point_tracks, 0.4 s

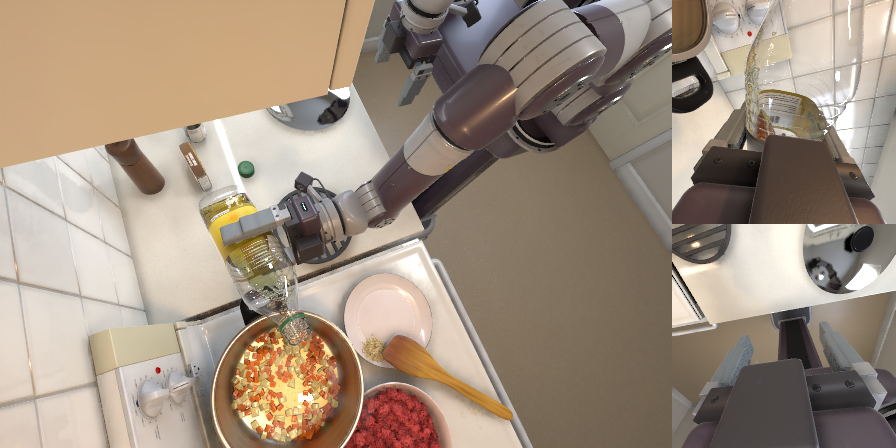R 111 -280 635, -16 33 93, -37 -89 25, 94. L -141 43 489, -92 33 -20, -7 -65 -76, 80. Camera 706, 16 -33 -93
0: (417.7, 20.0, 0.523)
1: (406.1, 100.2, 0.621)
2: (381.1, 53.3, 0.650)
10: (315.4, 224.7, 0.513)
11: (228.3, 230.6, 0.451)
12: (248.3, 270.6, 0.527)

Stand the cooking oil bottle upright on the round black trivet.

0: (417.8, 19.8, 0.524)
1: (406.2, 100.1, 0.621)
2: (381.1, 53.3, 0.650)
10: (330.2, 201.3, 0.524)
11: (246.3, 203.6, 0.479)
12: (266.7, 250.9, 0.530)
